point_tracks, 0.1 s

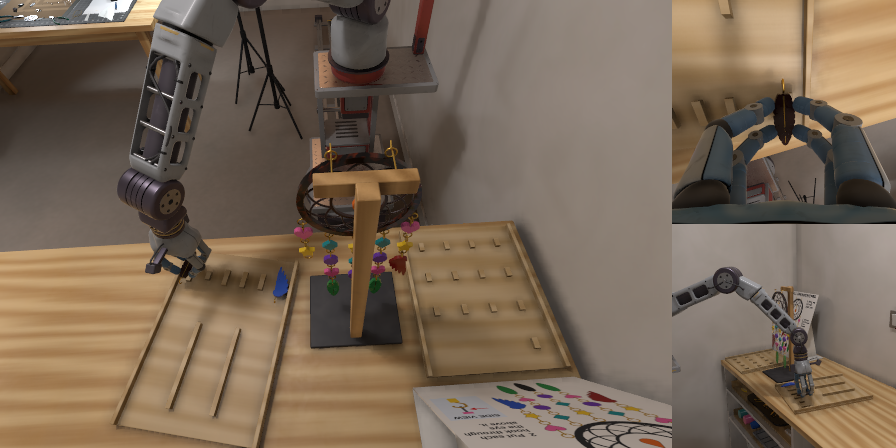R -341 93 765, -12 58 80, -98 -20 0, 19, tips 19 -17 146, 18 18 146, -18 17 146, -18 -16 146. Base. Camera 1551, -2 -56 -83
0: (172.5, 234.4, 0.669)
1: (195.0, 265.0, 0.765)
2: (178.6, 261.6, 0.765)
3: (0.019, -0.017, 0.146)
4: (0.018, 0.018, 0.146)
5: (-0.018, 0.017, 0.146)
6: (-0.018, -0.016, 0.146)
base: (0.000, 0.000, 0.000)

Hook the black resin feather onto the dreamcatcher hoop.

0: (187.8, 229.0, 0.669)
1: (202.7, 264.8, 0.756)
2: (192.9, 262.2, 0.757)
3: (0.019, -0.011, 0.144)
4: (0.018, 0.009, 0.144)
5: (-0.018, 0.010, 0.144)
6: (-0.018, -0.009, 0.144)
